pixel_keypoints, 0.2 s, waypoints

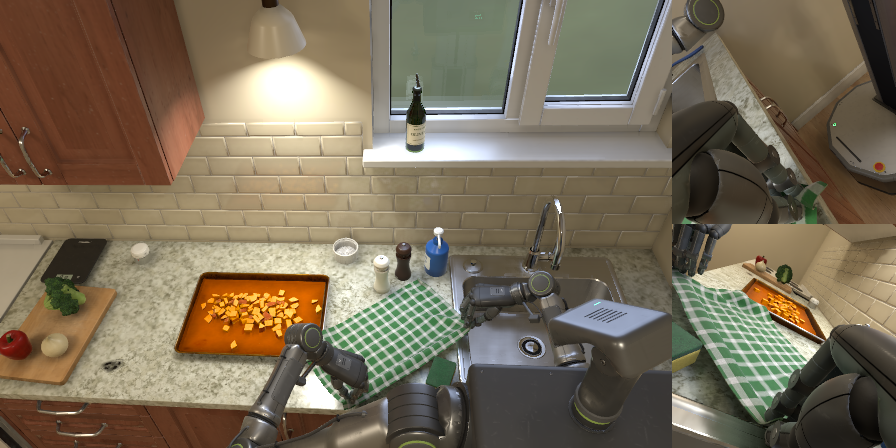R 397 295 1600, -33 71 62, -92 -38 -5, 0, tips 17 45 149, 26 61 150, 4 58 149, -15 58 144, -33 60 130. L 40 467 1452, 7 73 68, -97 -10 21, 0, tips 18 -46 149, 26 -61 150, 5 -59 149, -15 -57 145, -33 -60 130. Camera 2292, -7 -73 -68

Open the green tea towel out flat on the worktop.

R651610502t502513496i499491497m500497498l500500500 L511721503t501487496i499510497m500501499r500500500l500499500
